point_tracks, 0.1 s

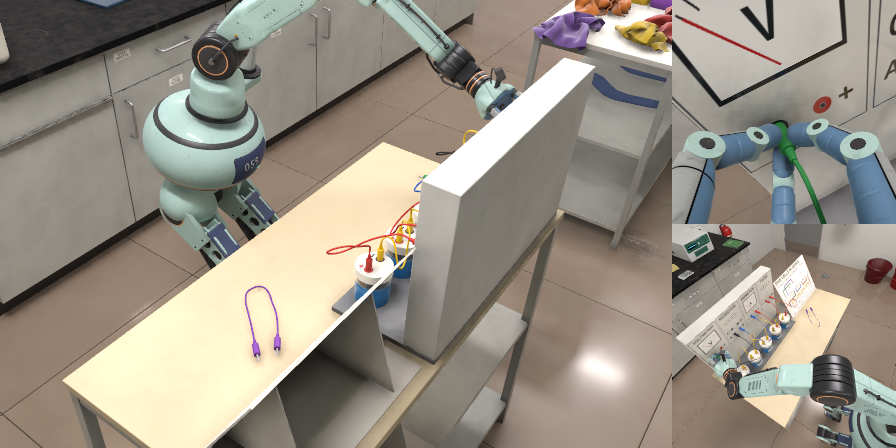R 425 -202 1532, 59 70 -39, -67 70 25, 7, tips 0 -11 144, 11 6 144, -11 6 145. Base. Camera 984, 2 -79 -61
0: (491.5, 96.6, 1.579)
1: (533.3, 126.6, 1.528)
2: (524.1, 135.7, 1.535)
3: (0.000, -0.011, 0.144)
4: (0.011, 0.006, 0.144)
5: (-0.011, 0.006, 0.145)
base: (0.000, 0.000, 0.000)

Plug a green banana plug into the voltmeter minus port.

0: (491.0, 96.4, 1.579)
1: (532.3, 127.0, 1.529)
2: (524.0, 135.1, 1.535)
3: (0.000, 0.004, 0.136)
4: (-0.012, -0.004, 0.128)
5: (0.013, -0.006, 0.128)
